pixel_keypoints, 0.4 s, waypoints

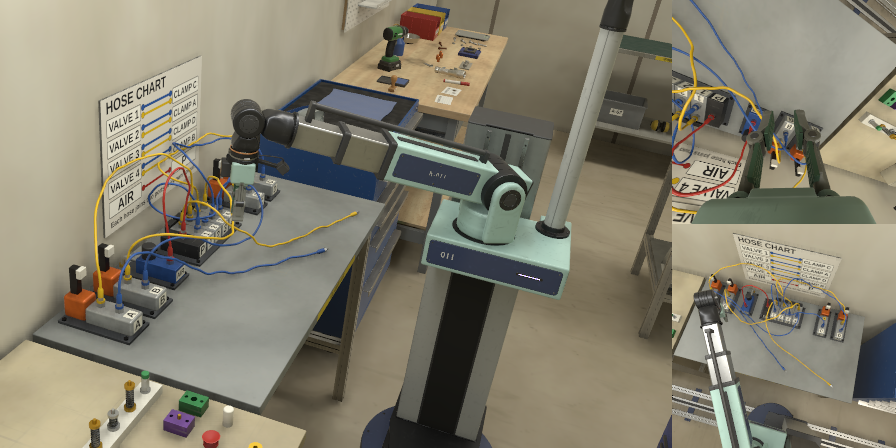R -229 -30 1636, -16 88 45, 19 48 -86, 26. Base. Camera 1020, 12 -88 -46

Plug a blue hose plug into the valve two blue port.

R449402570449461571455473574 B500500500
